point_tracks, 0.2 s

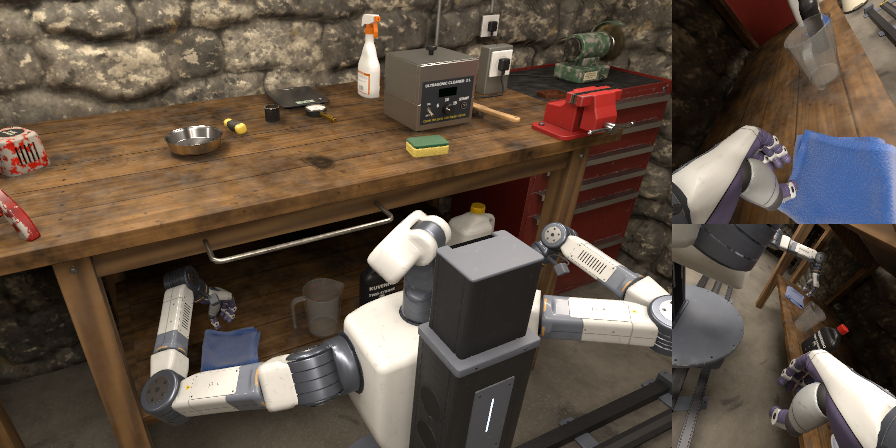R 467 209 1338, 3 86 51, -100 -2 9, 30, tips 15 24 125, 21 70 126, 4 69 125, -13 70 121, -28 72 109. L -333 288 1446, -1 88 47, -59 37 -72, 24, tips 15 -27 124, 21 -66 125, 4 -67 125, -13 -67 121, -28 -69 109. Base. Camera 1477, -2 -87 -50
0: (512.9, 263.5, 1.277)
1: (515.6, 299.8, 1.335)
2: (496.7, 299.2, 1.340)
3: (0.015, 0.024, 0.125)
4: (0.021, 0.070, 0.126)
5: (0.004, 0.069, 0.125)
6: (-0.013, 0.070, 0.121)
7: (-0.028, 0.072, 0.109)
10: (217.7, 287.2, 1.389)
11: (216.3, 324.6, 1.430)
12: (227.6, 316.8, 1.461)
13: (0.015, -0.027, 0.124)
14: (0.021, -0.066, 0.125)
15: (0.004, -0.067, 0.125)
16: (-0.013, -0.067, 0.121)
17: (-0.028, -0.069, 0.109)
base: (0.000, 0.000, 0.000)

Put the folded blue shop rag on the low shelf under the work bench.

6: (-0.013, 0.069, 0.121)
10: (222.7, 286.5, 1.392)
11: (223.0, 324.0, 1.433)
12: (232.3, 315.1, 1.467)
14: (0.021, -0.067, 0.125)
16: (-0.012, -0.067, 0.121)
base: (0.000, 0.000, -0.001)
